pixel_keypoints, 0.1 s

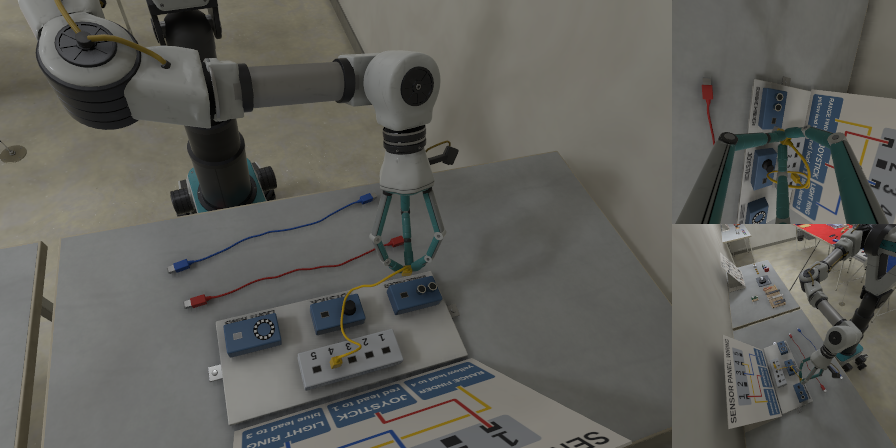R 123 66 655, 12 86 49, -8 50 -86, 6, tips 0 -3 197, 7 3 199, -16 7 199. Camera 1503, 9 -53 -84

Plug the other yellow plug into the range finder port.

R569469531572564506575573513t500506498i483494493m517493494
